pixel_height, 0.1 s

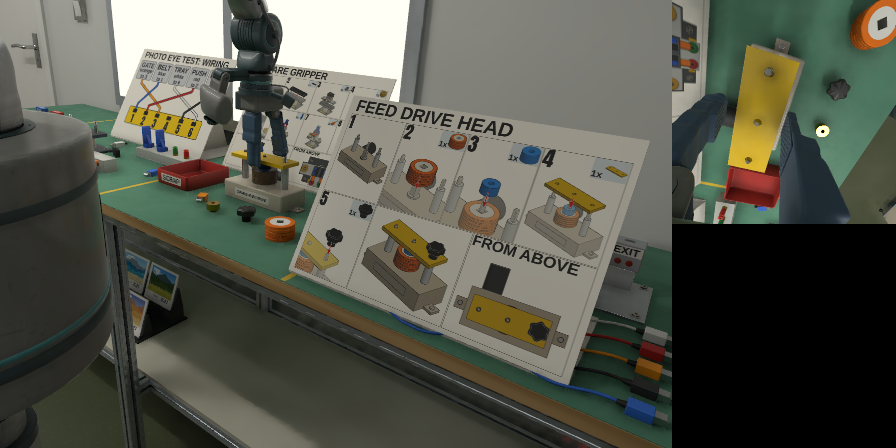R -152 265 1005, -1 100 0, -59 0 -81, 67. Base. Camera 364, 2 37 93, 100 -6 0

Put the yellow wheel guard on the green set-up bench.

R259160099500500500500 B500500500
